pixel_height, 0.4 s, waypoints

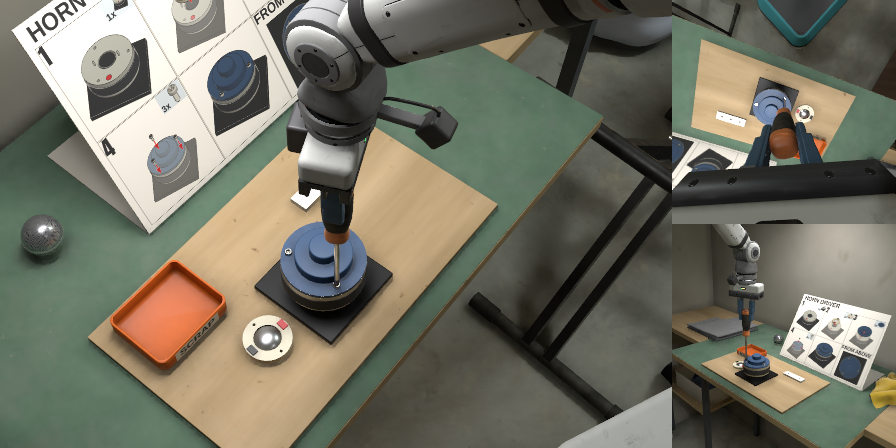R 7 762 515, 0 100 -1, -25 -1 -97, 29. Camera 1014, 1 84 54, 100 -1 0

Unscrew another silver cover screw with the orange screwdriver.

R336198249501387500472
